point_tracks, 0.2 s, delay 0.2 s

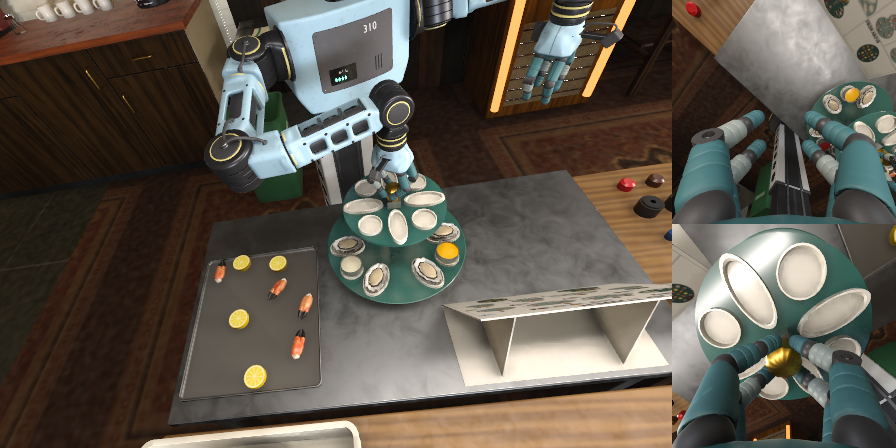R 132 -81 773, 15 62 77, -86 -31 41, 6, tips 20 -9 128, 19 13 130, -19 16 130, -19 -15 130. L 434 -284 697, 14 62 77, -65 65 -40, 41, tips 18 29 131, 19 -28 132, -19 -28 131, -19 29 131. Base. Camera 824, -15 -63 -77
0: (390.8, 147.3, 0.681)
1: (397.0, 189.8, 0.768)
2: (386.6, 186.8, 0.779)
3: (0.020, -0.009, 0.128)
4: (0.019, 0.013, 0.130)
5: (-0.019, 0.016, 0.130)
6: (-0.019, -0.015, 0.130)
10: (563.1, 26.3, 0.605)
11: (535.4, 94.9, 0.685)
12: (546.8, 81.1, 0.710)
13: (0.018, 0.029, 0.131)
14: (0.019, -0.028, 0.132)
15: (-0.019, -0.028, 0.131)
16: (-0.019, 0.029, 0.131)
base: (0.000, 0.000, 0.000)

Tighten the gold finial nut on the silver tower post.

0: (390.6, 147.9, 0.683)
1: (395.2, 190.5, 0.770)
2: (388.2, 187.1, 0.781)
3: (0.018, 0.005, 0.120)
4: (0.019, -0.015, 0.113)
5: (-0.019, -0.014, 0.113)
6: (-0.019, 0.016, 0.112)
10: (563.3, 26.4, 0.605)
11: (535.6, 95.0, 0.685)
12: (547.0, 81.1, 0.710)
16: (-0.019, 0.028, 0.131)
